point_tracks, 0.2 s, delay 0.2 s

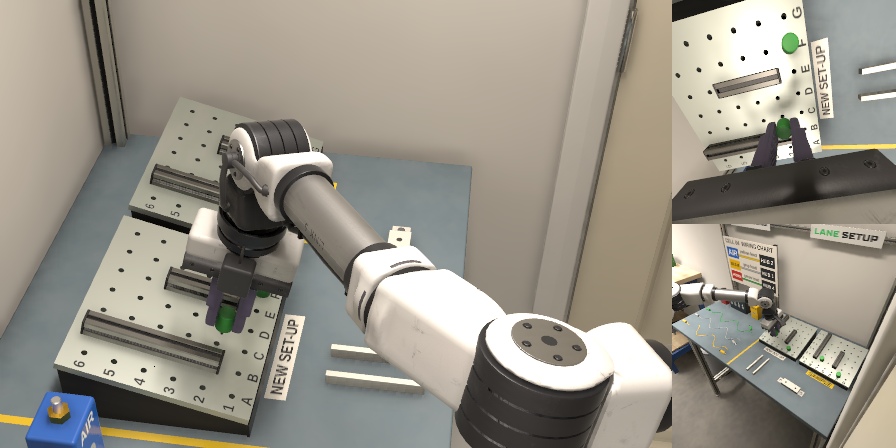R -117 98 1115, -25 72 65, 96 28 5, 18. Camera 882, 1 -76 -64
0: (247.4, 234.4, 1.038)
1: (208.4, 309.8, 1.114)
2: (243.0, 319.7, 1.116)

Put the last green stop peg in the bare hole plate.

0: (244.1, 242.8, 1.042)
1: (212.8, 319.2, 1.119)
2: (231.1, 324.5, 1.120)
